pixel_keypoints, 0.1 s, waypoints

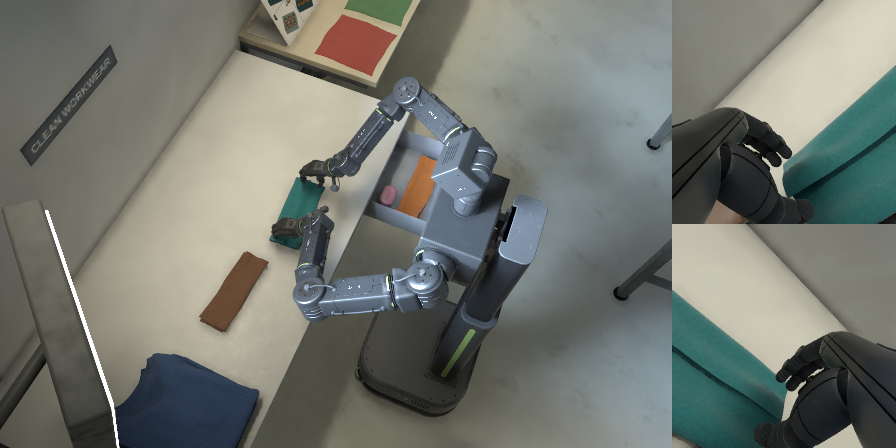R -85 -142 2119, -15 44 88, -93 -37 3, 40, tips 13 13 105, 18 66 106, 4 66 105, -11 66 102, -22 66 93. L -160 31 2020, -14 44 89, 93 37 -3, 41, tips 13 -13 105, 17 -66 106, 3 -66 105, -11 -65 102, -23 -67 92. Base. Camera 2641, 3 -49 -87

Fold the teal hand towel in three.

R483415504486446503473438504t500503500i500497500m500497500r500497500l499502499 L459493504463522504449513504t500497500i500503500m500504500r500502500l499502500 B500500500
